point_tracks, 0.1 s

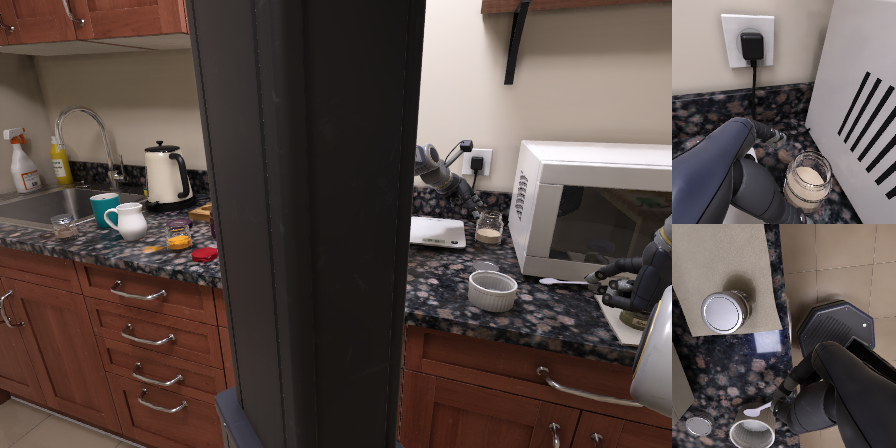R 427 100 595, -38 15 91, 22 97 -7, 0, tips 15 38 124, 17 51 125, 6 45 62, -10 43 56, -22 42 51. L 392 -42 1012, 61 79 6, -34 33 -88, 94, tips 15 8 124, 24 -102 126, 6 -101 125, -10 -40 66, -22 -39 59. Base. Camera 409, -1 -94 -35
0: (687.5, 284.1, 0.486)
1: (593.3, 277.8, 0.596)
2: (596.5, 289.8, 0.595)
3: (0.015, 0.038, 0.124)
4: (0.017, 0.051, 0.125)
5: (0.006, 0.045, 0.062)
6: (-0.010, 0.043, 0.056)
7: (-0.022, 0.042, 0.051)
10: (449.8, 173.8, 1.006)
11: (475.2, 214.3, 0.962)
12: (475.3, 202.3, 1.063)
13: (0.015, 0.008, 0.124)
14: (0.024, -0.102, 0.126)
15: (0.006, -0.101, 0.125)
16: (-0.010, -0.040, 0.066)
17: (-0.022, -0.039, 0.059)
base: (0.000, 0.000, 0.000)

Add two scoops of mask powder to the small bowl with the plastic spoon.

0: (687.6, 284.3, 0.486)
1: (593.3, 277.9, 0.596)
2: (596.6, 289.9, 0.594)
3: (0.017, 0.046, 0.122)
4: (0.018, 0.043, 0.122)
5: (0.007, 0.045, 0.063)
7: (-0.022, 0.042, 0.050)
10: (449.7, 173.8, 1.006)
11: (475.2, 214.2, 0.962)
12: (475.3, 202.3, 1.062)
13: (0.015, 0.008, 0.125)
14: (0.024, -0.103, 0.125)
16: (-0.010, -0.041, 0.066)
17: (-0.021, -0.039, 0.059)
